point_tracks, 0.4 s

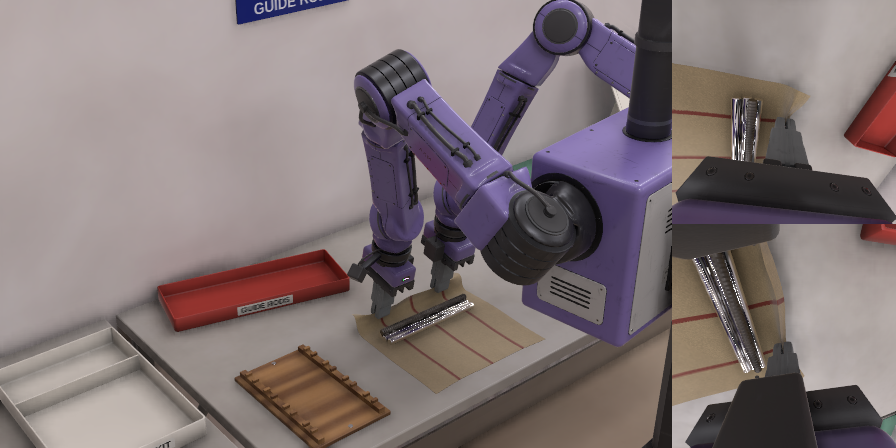R 197 112 1892, -10 79 60, -58 -54 61, 2. L 82 154 1819, -10 79 60, -58 -54 61, 2. Base. Camera 1815, -2 -89 -46
0: (449.8, 232.2, 1.819)
1: (442.8, 285.4, 1.885)
2: (435.2, 278.7, 1.898)
10: (388.7, 256.6, 1.747)
11: (376.2, 303.9, 1.826)
12: (383.6, 311.1, 1.812)
base: (0.000, 0.000, 0.000)

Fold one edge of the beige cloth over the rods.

0: (450.0, 232.7, 1.819)
1: (443.5, 286.3, 1.884)
2: (434.8, 278.6, 1.899)
10: (388.6, 256.8, 1.747)
11: (375.5, 303.5, 1.827)
12: (384.0, 311.7, 1.811)
